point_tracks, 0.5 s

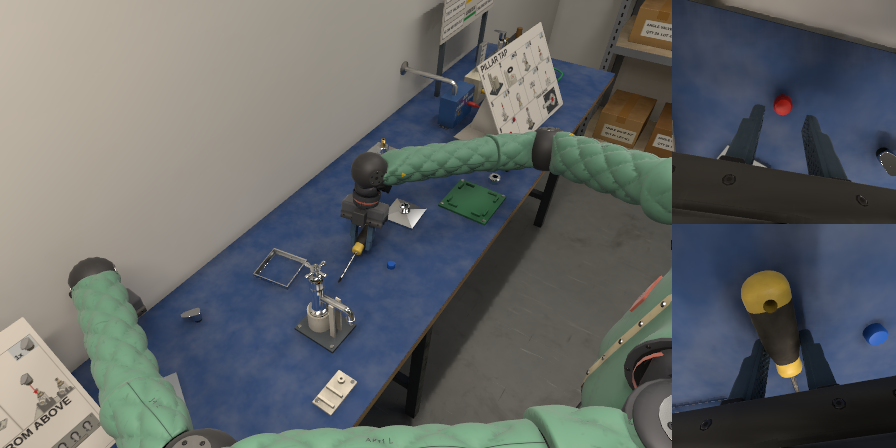R 66 48 1321, -6 84 53, 90 28 -33, 31. L -444 256 1094, 3 73 69, 61 -56 56, 38. Base. Camera 965, -3 -73 -68
0: (364.8, 201.6, 1.257)
1: (351.5, 238.9, 1.330)
2: (369.4, 244.5, 1.313)
10: (109.7, 308.2, 1.012)
11: (139.7, 333.1, 1.111)
12: (117.0, 351.9, 1.078)
base: (0.000, 0.000, 0.000)

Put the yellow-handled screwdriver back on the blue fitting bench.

0: (364.8, 203.9, 1.263)
1: (356.9, 242.5, 1.331)
2: (364.0, 244.8, 1.324)
10: (109.7, 308.2, 1.012)
11: (139.8, 333.1, 1.111)
12: (117.0, 351.9, 1.078)
